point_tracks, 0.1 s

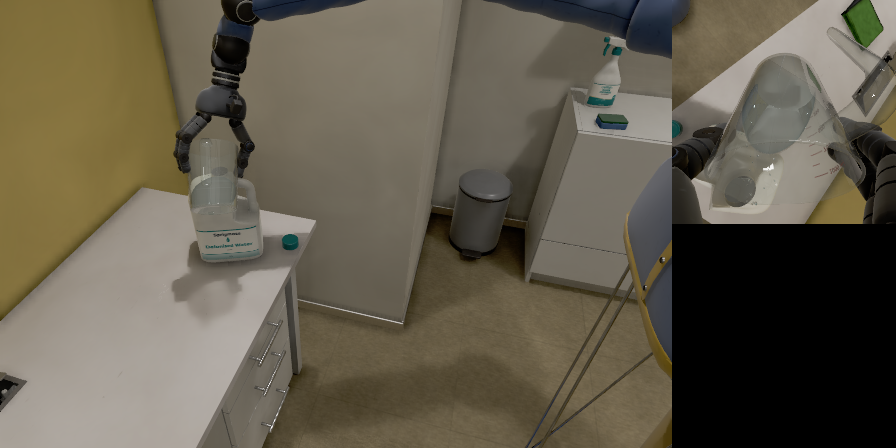R -279 -131 1105, -21 96 21, -83 -5 -56, 103, tips 0 -64 176, 15 62 178, -15 61 178. Camera 923, 0 -78 -63
0: (219.8, 111.7, 1.080)
1: (237.1, 168.3, 1.140)
2: (184.2, 161.7, 1.071)
3: (0.000, -0.064, 0.176)
4: (0.015, 0.062, 0.178)
5: (-0.015, 0.061, 0.178)

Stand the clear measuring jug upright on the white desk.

0: (220.2, 111.9, 1.085)
1: (234.5, 168.2, 1.138)
2: (187.8, 161.9, 1.078)
3: (0.000, -0.034, 0.175)
4: (0.015, 0.036, 0.176)
5: (-0.015, 0.034, 0.176)
